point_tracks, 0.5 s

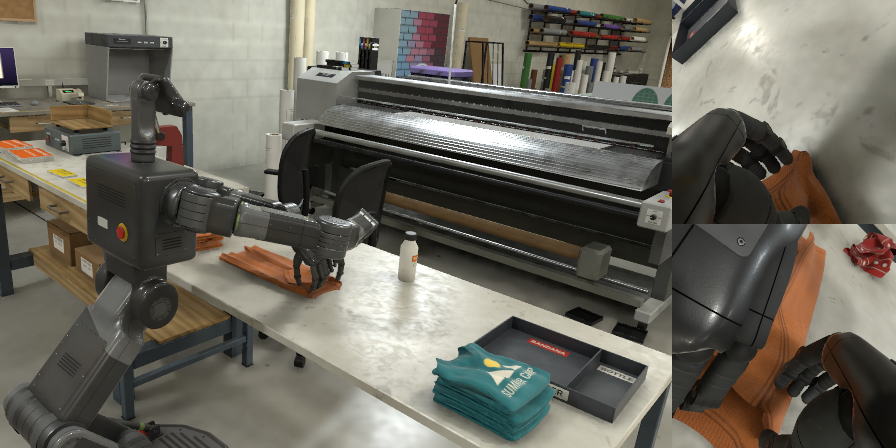R -13 160 1904, -6 95 31, -70 -26 66, 39, tips 15 20 124, 21 74 126, 4 74 125, -12 74 122, -28 77 109. L -90 184 1815, -6 95 31, -79 -23 57, 40, tips 15 -19 124, 21 -74 125, 4 -74 125, -12 -75 122, -27 -77 109. Base. Camera 778, 6 -95 -31
0: (333.0, 237.7, 1.868)
1: (337.4, 276.0, 1.885)
2: (324.4, 270.2, 1.924)
3: (0.015, 0.020, 0.124)
4: (0.021, 0.074, 0.126)
5: (0.004, 0.074, 0.125)
6: (-0.012, 0.074, 0.122)
7: (-0.028, 0.077, 0.109)
10: (307.0, 246.4, 1.778)
11: (298.0, 280.5, 1.832)
12: (312.9, 286.1, 1.798)
13: (0.015, -0.019, 0.124)
14: (0.021, -0.074, 0.125)
15: (0.004, -0.074, 0.125)
16: (-0.012, -0.075, 0.122)
17: (-0.027, -0.077, 0.109)
base: (0.000, 0.000, 0.000)

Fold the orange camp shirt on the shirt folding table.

0: (333.1, 240.7, 1.870)
1: (337.5, 278.9, 1.887)
2: (324.5, 273.0, 1.927)
10: (306.9, 250.0, 1.781)
11: (297.8, 283.9, 1.835)
12: (312.8, 289.6, 1.801)
